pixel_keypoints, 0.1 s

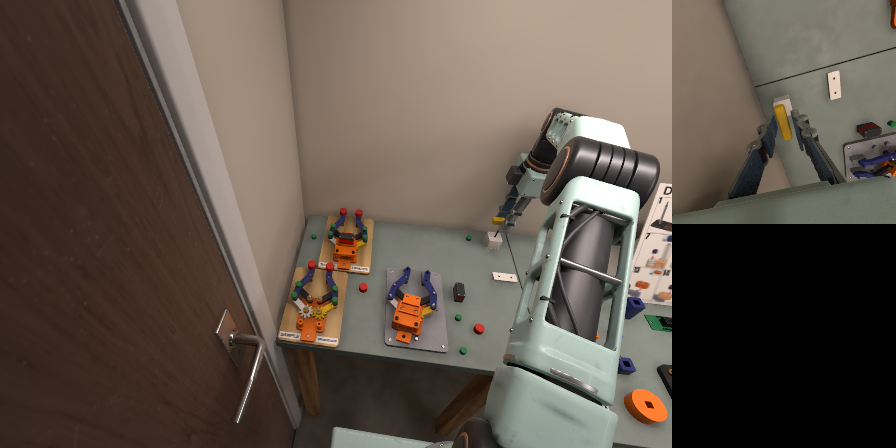R 458 -11 878, -6 68 73, -13 72 -68, 28. Base. Camera 1537, 0 -69 -73

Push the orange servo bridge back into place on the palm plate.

R690435487 B500500500
